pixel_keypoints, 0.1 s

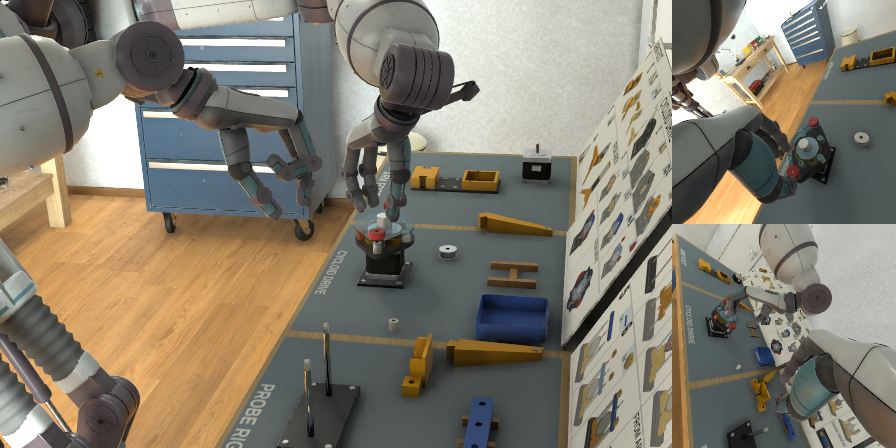R -61 -32 1258, 33 92 22, 85 -39 36, 10, tips 21 36 153, 24 79 155, 9 55 93. L 66 -32 1525, 3 93 38, 58 29 -76, 42, tips 21 -27 153, 34 -89 155, 9 -89 155. Base. Camera 691, -4 -93 -37

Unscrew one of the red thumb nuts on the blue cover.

R418327500439469499462452501t500500500i500500500m500500500 L539358500554479500530462500t500500500i500500500m500500500 B500500500
